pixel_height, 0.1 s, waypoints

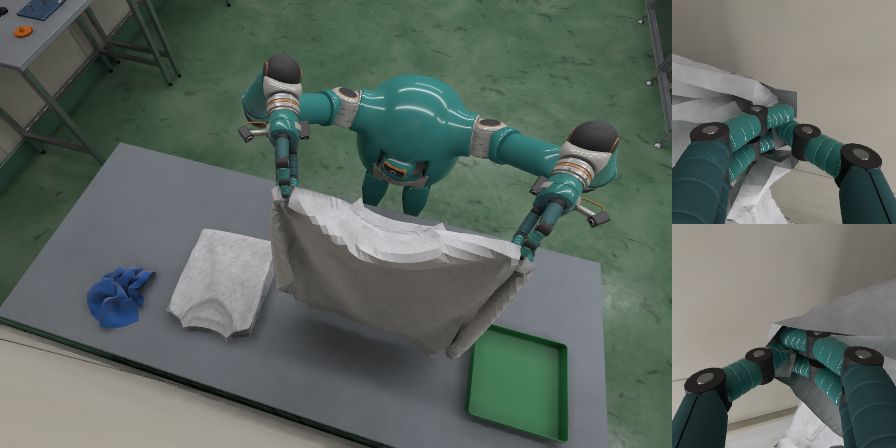R -84 558 362, 6 26 -96, -2 97 26, 0, tips 0 -3 141, 12 5 144, -12 8 145. L 308 559 247, -58 26 -78, -15 -97 -21, 0, tips 0 2 141, 12 -1 143, -12 -7 145. Base. Camera 1218, 1 88 47, 100 -1 0

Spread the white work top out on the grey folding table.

R284190661500500500500t500517489i500486493m500483492 L522252659500500500500t500485490i500510494m500518491 B500500500
